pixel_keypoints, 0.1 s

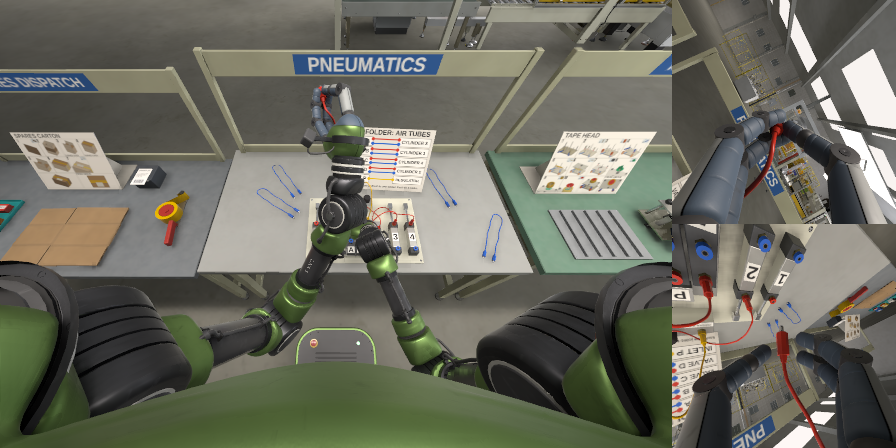R 19 6 816, -60 -14 79, -78 32 -54, 27, tips 0 -23 145, 12 21 147, -12 21 147. L -22 -254 438, -32 -91 27, 52 -41 -75, 0, tips 0 6 142, 12 -6 147, -12 1 142. Base. Head 0 60. Camera 937, 0 -50 -87

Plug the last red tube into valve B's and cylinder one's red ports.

R527509503508499499500503506t500504500i500494500m500495500 L508379501t500491496i500515493m500504499
